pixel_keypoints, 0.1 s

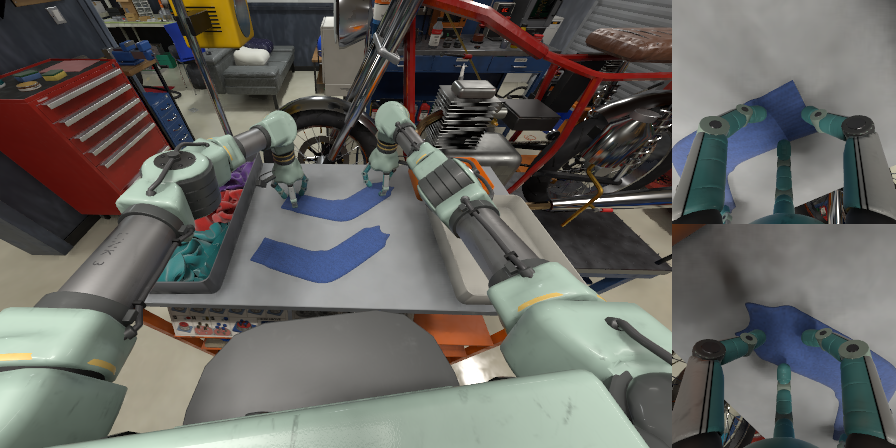R 149 -133 783, 0 61 79, -78 49 -38, 47, tips 0 -32 147, 27 16 147, -27 16 147. L -142 -89 744, 1 62 79, -96 -21 17, 47, tips 0 31 147, 27 -16 147, -27 -16 147. Base. Head -7 50. Camera 1421, 0 -64 -77

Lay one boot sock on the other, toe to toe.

R547401505549437507534451502t500500500i500500500m500500500 L450417506446457507467463505t500500500i500500500m500500500 B500500500
